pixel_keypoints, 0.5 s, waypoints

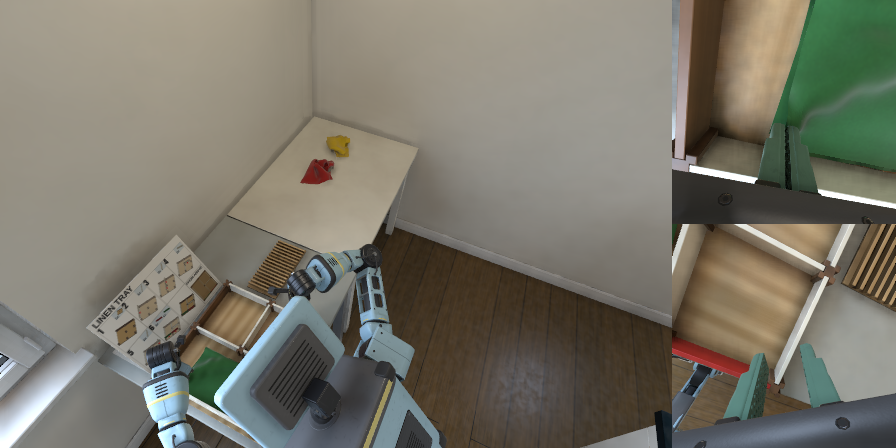R -156 304 1314, -22 55 80, -21 -83 51, 32. L -536 538 1272, -1 65 76, 92 30 -24, 2. Base. Camera 2191, 4 -64 -77

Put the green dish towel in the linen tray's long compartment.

R461604500 L335711510349730509347728507
